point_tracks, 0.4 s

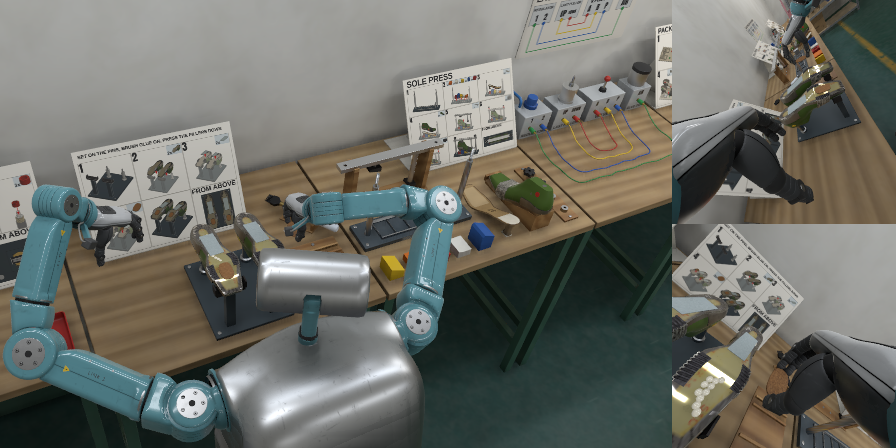R -102 8 1696, -16 60 78, -38 -77 52, 43, tips 15 16 125, 21 74 126, 4 74 126. L -471 53 1509, -9 71 70, -62 51 -60, 85, tips 15 3 125, 21 -97 125, 4 -97 125. Base. Camera 1433, 9 -71 -70
0: (298.7, 194.9, 1.603)
1: (297.6, 236.1, 1.680)
2: (288.6, 216.4, 1.713)
3: (0.015, 0.016, 0.125)
4: (0.021, 0.074, 0.126)
5: (0.004, 0.074, 0.126)
10: (111.3, 207.3, 1.425)
11: (98.6, 260.3, 1.478)
12: (137.6, 234.6, 1.541)
13: (0.015, 0.003, 0.125)
14: (0.021, -0.097, 0.125)
15: (0.004, -0.097, 0.125)
base: (0.000, 0.000, 0.000)

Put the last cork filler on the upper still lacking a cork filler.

0: (284.5, 208.7, 1.565)
1: (283.8, 248.9, 1.646)
2: (274.8, 229.6, 1.675)
3: (0.015, 0.019, 0.125)
4: (0.021, 0.072, 0.125)
5: (0.005, 0.072, 0.126)
10: (111.3, 207.1, 1.425)
11: (98.7, 260.2, 1.477)
12: (137.7, 234.5, 1.540)
15: (0.004, -0.098, 0.125)
